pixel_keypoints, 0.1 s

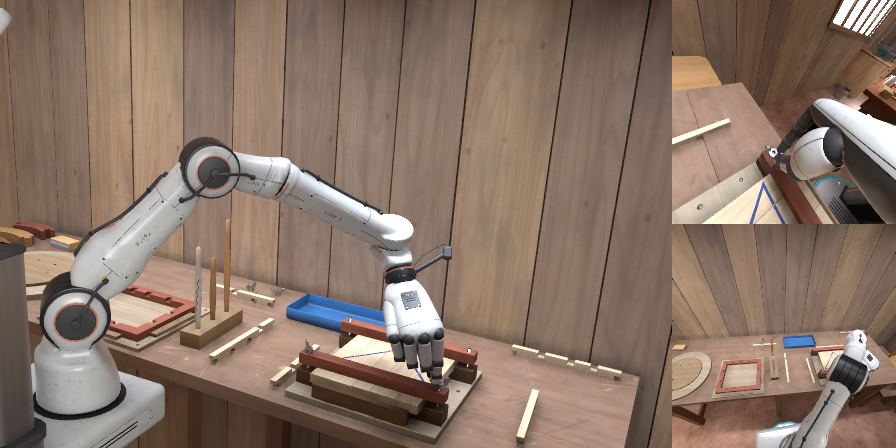R 196 304 1433, 18 93 32, 12 31 -94, 0, tips 22 56 176, 23 81 180, 10 64 89, -15 61 79, -32 59 72. Base. Camera 790, 6 -96 -27

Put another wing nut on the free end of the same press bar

R597641502596715504598723504t500496500i500499499m500500500r500500500l501500500 B500500500
